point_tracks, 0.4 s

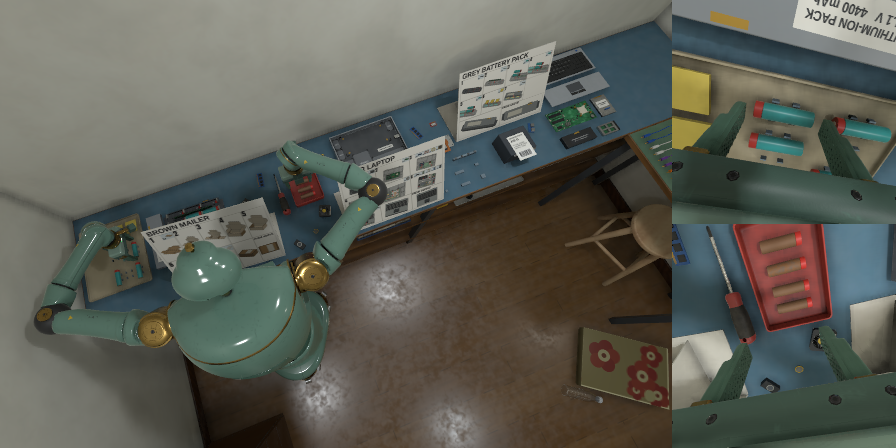R -141 -160 1304, 2 30 95, 94 -33 8, 73. L -817 99 1373, 2 30 95, 35 89 -29, 78. Base. Camera 1354, -2 -30 -95
0: (293.7, 166.5, 1.190)
1: (286.4, 184.9, 1.300)
2: (309.6, 177.0, 1.308)
10: (111.5, 240.0, 1.259)
11: (133.0, 259.0, 1.359)
12: (128.6, 236.6, 1.387)
base: (0.000, 0.000, 0.000)

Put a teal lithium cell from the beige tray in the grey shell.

0: (293.7, 166.4, 1.190)
1: (286.4, 184.9, 1.301)
2: (309.6, 177.0, 1.308)
10: (112.8, 240.8, 1.265)
11: (133.9, 259.2, 1.366)
12: (129.9, 237.8, 1.393)
